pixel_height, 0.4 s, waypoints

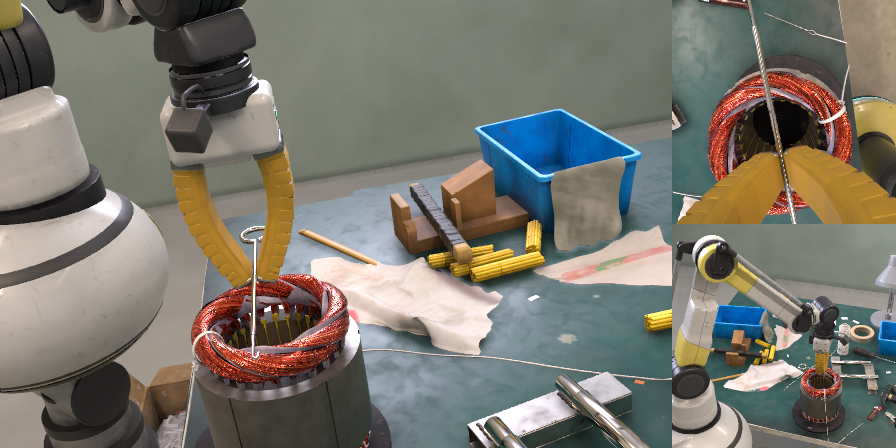R -120 329 600, 0 100 0, -100 0 -8, 2. Camera 543, -6 43 90, 99 15 0

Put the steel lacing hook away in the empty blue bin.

R354195221500509500498
